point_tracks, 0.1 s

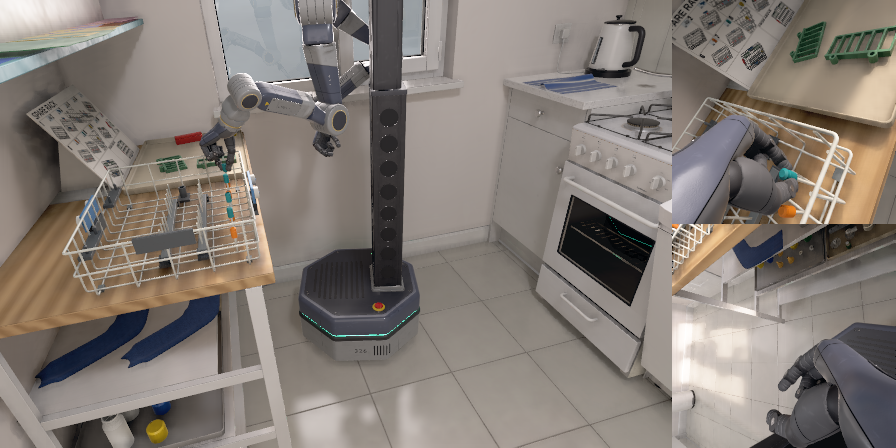R -8 -266 1466, 59 55 -58, -64 77 8, 12, tips 15 27 124, 15 66 125, 7 43 74, -10 41 66, -21 39 60. L -310 -161 1146, 6 87 50, 93 13 -33, 0, tips 15 -36 124, 16 -58 124, 6 -45 63, -11 -43 56, -22 -42 51. Base. Camera 1328, -6 -86 -50
0: (313.9, 133.8, 1.537)
1: (335.8, 144.7, 1.465)
2: (329.9, 151.8, 1.468)
3: (0.015, 0.027, 0.124)
4: (0.015, 0.066, 0.125)
5: (0.007, 0.043, 0.074)
6: (-0.010, 0.041, 0.066)
7: (-0.021, 0.039, 0.060)
10: (215.1, 122.6, 1.086)
11: (226.8, 165.5, 1.142)
12: (220.6, 164.9, 1.149)
13: (0.015, -0.036, 0.124)
14: (0.016, -0.058, 0.124)
15: (0.006, -0.045, 0.063)
16: (-0.011, -0.043, 0.056)
17: (-0.022, -0.042, 0.051)
base: (0.000, 0.000, 0.000)

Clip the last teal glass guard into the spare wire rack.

0: (313.8, 133.8, 1.536)
1: (335.7, 144.6, 1.465)
2: (329.9, 151.8, 1.467)
4: (0.015, 0.065, 0.125)
10: (215.0, 123.5, 1.087)
11: (226.8, 166.2, 1.144)
12: (220.8, 165.7, 1.150)
13: (0.017, -0.047, 0.121)
14: (0.018, -0.048, 0.121)
15: (0.006, -0.045, 0.064)
17: (-0.021, -0.042, 0.051)
